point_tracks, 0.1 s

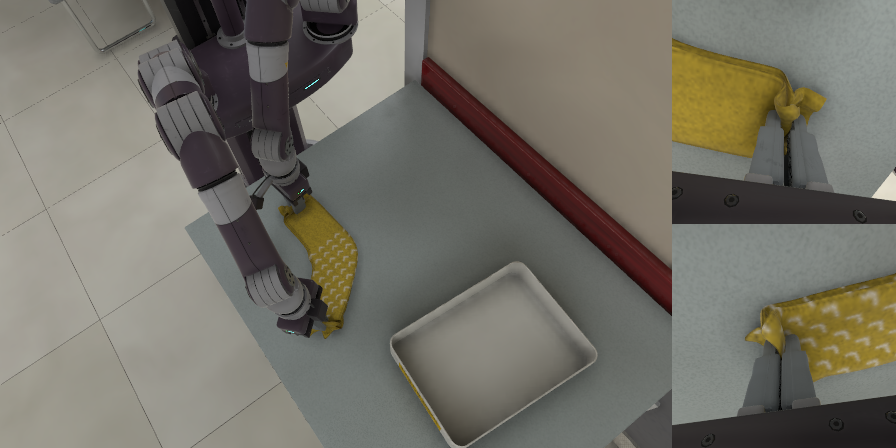R -34 192 1033, 32 43 84, 25 -90 37, 6. L -87 -43 1161, 14 48 87, -67 -61 44, 9. Base. Camera 1015, -11 -45 -89
0: (294.1, 302.1, 0.932)
1: (316.0, 327.2, 1.028)
2: (319.4, 314.5, 1.038)
10: (283.4, 173.0, 1.057)
11: (291.3, 199.5, 1.167)
12: (299.6, 207.2, 1.155)
base: (0.000, 0.000, 0.000)

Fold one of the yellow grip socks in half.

0: (294.4, 301.4, 0.934)
1: (316.1, 326.4, 1.030)
2: (319.4, 314.0, 1.040)
10: (284.0, 174.4, 1.060)
11: (292.3, 200.8, 1.170)
12: (300.1, 208.0, 1.159)
